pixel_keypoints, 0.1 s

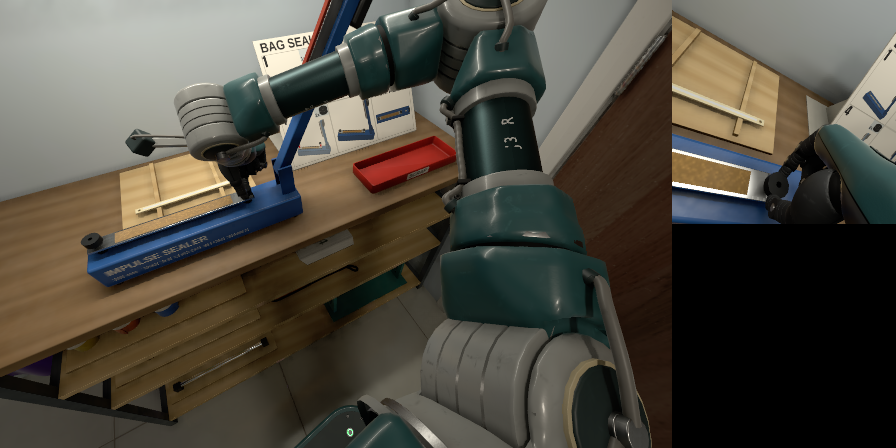R -183 -73 547, 0 64 76, -17 -75 64, 10, tips 16 30 124, 15 66 125, 7 44 65, -10 41 58, -22 41 53. Base. Camera 471, 0 -64 -77

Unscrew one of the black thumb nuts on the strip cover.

R391364502410448509407439493t500514496i502485496m500500499r500501498l500500499 B500500500
